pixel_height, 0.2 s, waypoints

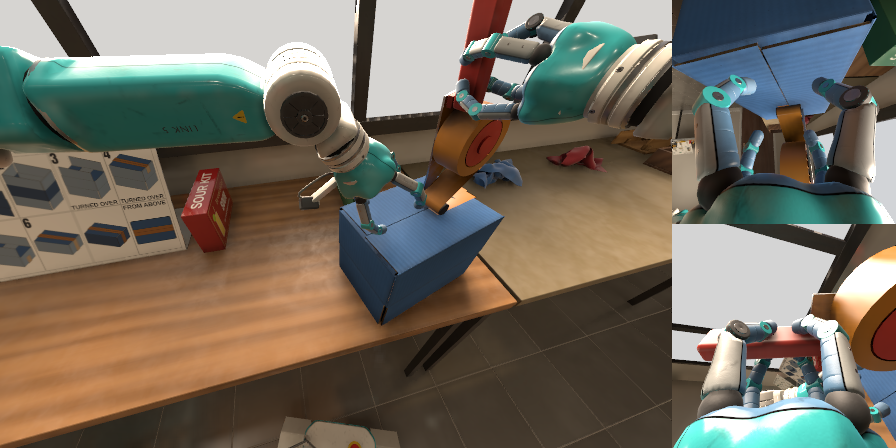R 173 54 332, -51 5 86, -45 84 -31, 26, tips 0 -19 123, 20 0 122, 0 20 122, -20 0 123. L 87 229 291, 56 79 25, -76 37 53, 80, tips 0 47 123, 46 0 123, 0 -47 123, -45 0 123. Base. Head 6 44. Camera 469, 0 69 72, 100 0 0

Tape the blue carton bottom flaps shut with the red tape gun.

R474070412499500501485t499528482i460501467m497460467r540501466 L384199239507516500486t500496500i488500500m500512500r512500500 B500500500
